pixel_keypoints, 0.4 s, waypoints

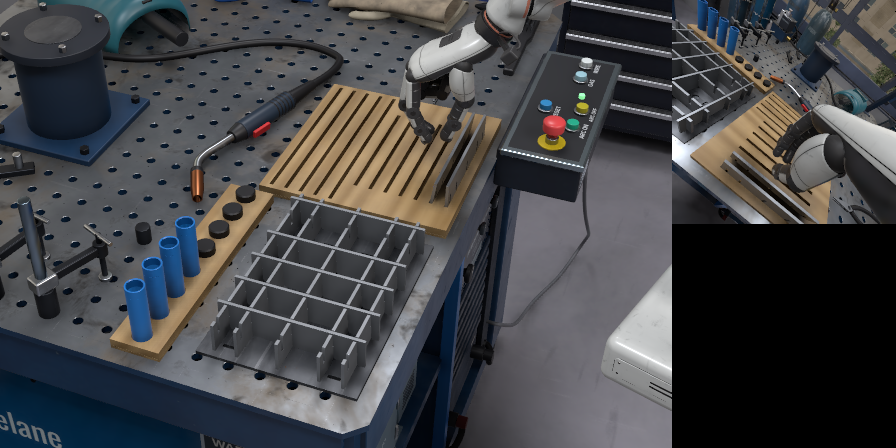R 170 -159 1807, 2 79 61, -97 -12 20, 10, tips 22 51 177, 34 82 179, 9 83 178, -14 57 93, -30 55 84. Base. Camera 1129, 0 -77 -63

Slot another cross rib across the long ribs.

R623250523627343522612339523t500500500i500499500m500500500r500500500l500500500 B500500500
